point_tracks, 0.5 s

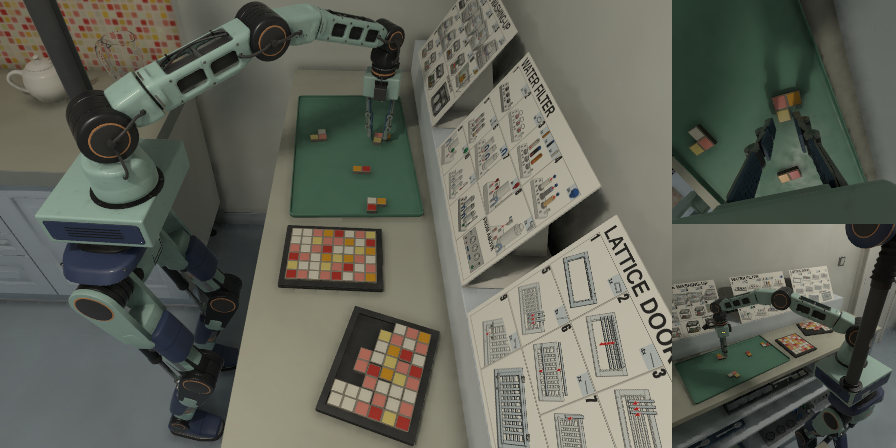R 122 -272 1338, -1 69 72, 98 15 -12, 33. Base. Camera 835, 1 -69 -73
0: (380.4, 92.8, 1.251)
1: (368.0, 128.6, 1.341)
2: (385.9, 130.8, 1.335)
base: (0.000, 0.000, 0.000)

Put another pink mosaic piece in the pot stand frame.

0: (379.6, 98.4, 1.265)
1: (367.4, 133.4, 1.355)
2: (385.1, 135.6, 1.349)
